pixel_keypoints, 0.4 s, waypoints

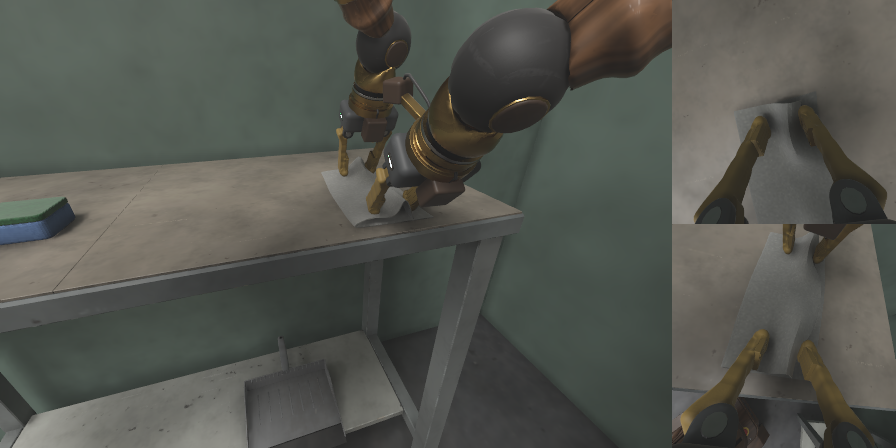R 79 -33 382, -17 32 93, 97 -10 21, 38. L 41 -112 536, -10 61 79, 97 -10 21, 37. Camera 1020, -1 -89 -46

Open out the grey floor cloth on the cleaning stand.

R585390489536466502563460488 L522325495524410494506414504
